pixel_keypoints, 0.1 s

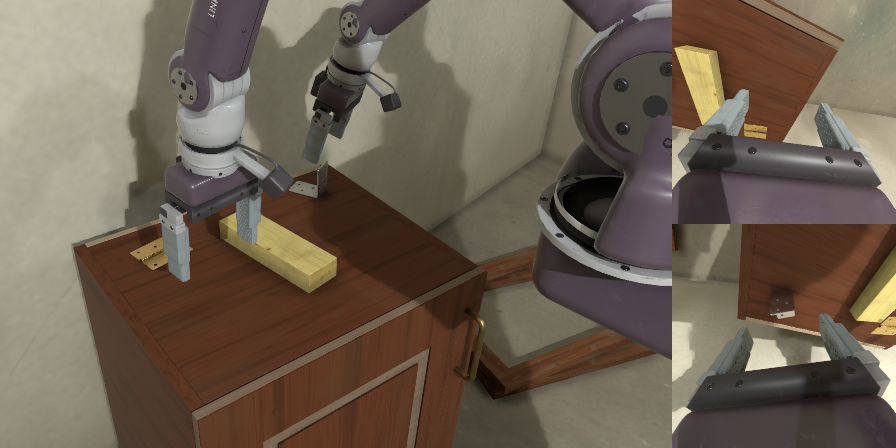R -20 -142 1144, -29 73 62, -39 50 -77, 94. L -146 29 801, -9 80 59, -67 40 -63, 94. Camera 628, 3 -83 -56

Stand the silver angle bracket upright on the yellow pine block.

R509296505 L376408499
